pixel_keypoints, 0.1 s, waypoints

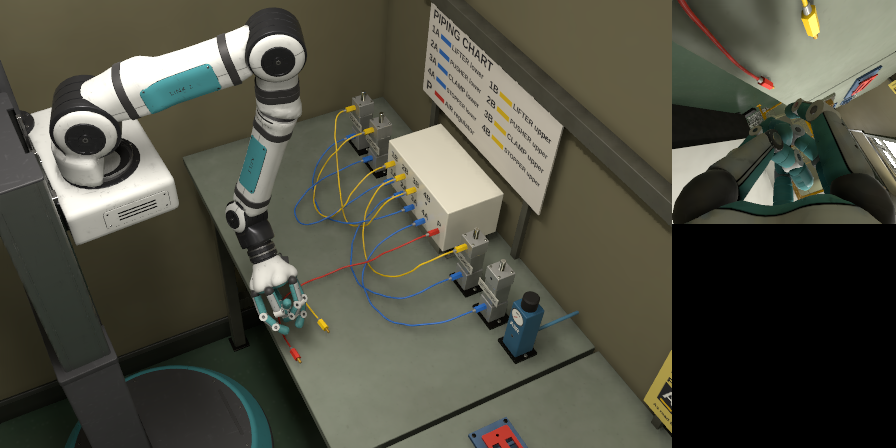R -93 211 1608, 37 93 8, 35 -5 -94, 24, tips 0 32 89, 15 -5 147, -3 -11 124, 8 -14 107, -15 -5 147. Base. Camera 1398, 0 -68 -73

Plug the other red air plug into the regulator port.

R433580507450656508457659505t500496511i499500500m491495487r504498487l499499501 B500500500
